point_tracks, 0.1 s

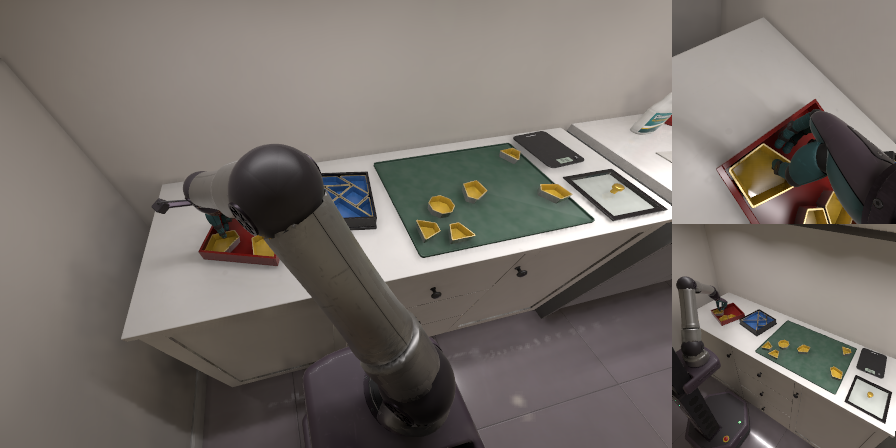R -327 20 768, 1 76 64, -32 -61 73, 15, tips 15 32 124, 24 62 125, 7 62 125, -10 40 64, -22 39 56. Base. Camera 651, 0 -63 -77
0: (209.4, 195.5, 0.691)
1: (222.5, 233.7, 0.755)
2: (222.3, 226.1, 0.781)
3: (0.015, 0.032, 0.124)
4: (0.024, 0.062, 0.125)
5: (0.007, 0.062, 0.125)
6: (-0.010, 0.040, 0.064)
7: (-0.022, 0.039, 0.056)
base: (0.000, 0.000, 0.000)

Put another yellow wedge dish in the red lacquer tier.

0: (215.2, 184.1, 0.661)
1: (227.8, 224.7, 0.726)
2: (228.0, 217.0, 0.752)
6: (-0.010, 0.040, 0.065)
7: (-0.022, 0.039, 0.059)
